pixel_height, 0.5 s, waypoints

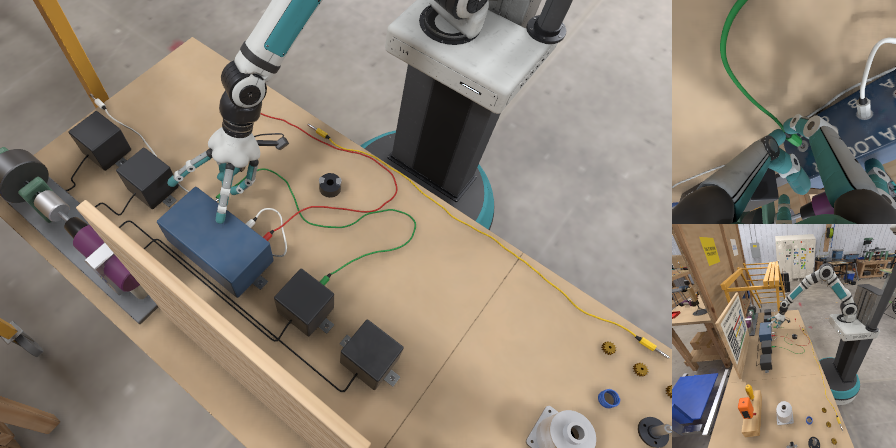R -219 963 612, -23 92 -30, -58 -38 -72, 158, tips 0 28 98, 11 -3 146, 68 94 130, -69 95 130, -6 -2 143. Base. Camera 1008, 1 88 48, 100 -1 0

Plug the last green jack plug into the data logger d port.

R224188048501500500498t500500502i490503495m499499501r500499500l513501492 B500500500
